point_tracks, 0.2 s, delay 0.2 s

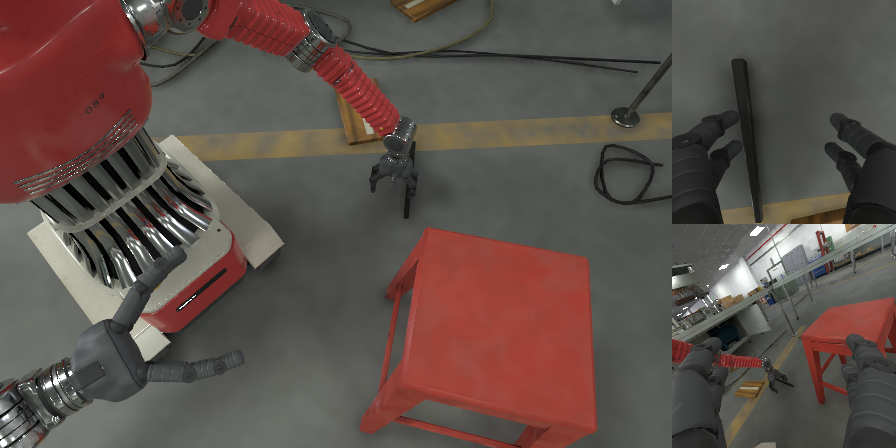R -165 105 532, 83 -47 31, 50 86 -3, 126, tips 18 -74 147, 18 74 147, -18 74 147, -18 -74 147. L 172 -112 1299, 3 49 87, -98 -16 12, 96, tips 18 56 147, 18 -56 147, -18 -55 147, -18 56 147. Camera 1131, -3 -49 -87
0: (107.0, 362.4, 0.494)
1: (174.1, 256.7, 0.534)
2: (231.7, 358.9, 0.529)
3: (0.018, -0.074, 0.147)
4: (0.018, 0.074, 0.147)
5: (-0.018, 0.074, 0.147)
6: (-0.018, -0.074, 0.147)
10: (395.1, 162.0, 1.194)
11: (372.7, 183.4, 1.306)
12: (410.7, 188.9, 1.292)
13: (0.018, 0.056, 0.147)
14: (0.018, -0.056, 0.147)
15: (-0.018, -0.055, 0.147)
16: (-0.018, 0.056, 0.147)

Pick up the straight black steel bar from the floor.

0: (107.1, 362.4, 0.494)
1: (174.2, 256.7, 0.534)
2: (231.8, 358.9, 0.529)
10: (399.3, 164.1, 1.211)
11: (374.4, 185.2, 1.322)
12: (416.5, 190.4, 1.308)
13: (0.018, 0.063, 0.147)
14: (0.018, -0.063, 0.147)
15: (-0.018, -0.063, 0.147)
16: (-0.018, 0.063, 0.147)
